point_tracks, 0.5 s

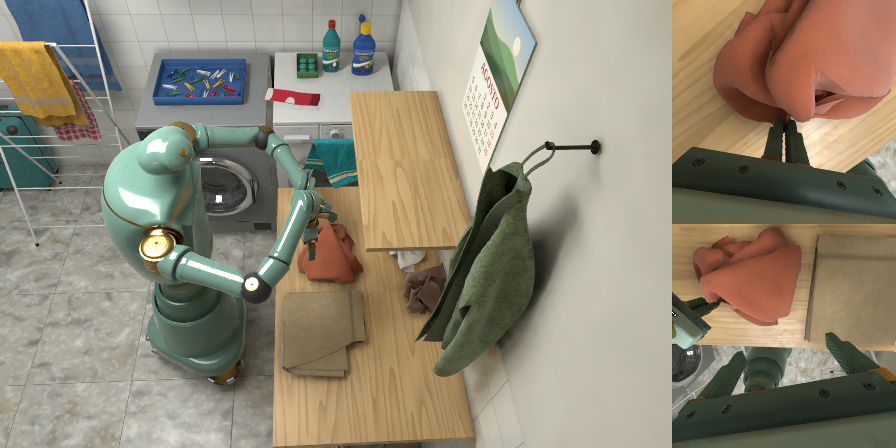R -98 63 1677, -3 60 80, 32 76 -56, 110. L -81 18 1936, 15 74 66, -71 54 -44, 6. Base. Camera 2450, 3 -60 -80
0: (304.9, 220.0, 1.581)
1: (300.0, 226.8, 1.714)
2: (311.1, 257.7, 1.641)
10: (308.1, 204.0, 1.856)
11: (311.5, 229.7, 1.930)
12: (316.4, 226.0, 1.941)
base: (0.000, 0.000, 0.000)

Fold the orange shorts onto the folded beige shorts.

0: (304.8, 220.1, 1.581)
1: (300.0, 226.9, 1.714)
2: (311.1, 257.7, 1.641)
10: (304.9, 187.7, 1.818)
11: (308.7, 214.2, 1.893)
12: (312.9, 211.2, 1.903)
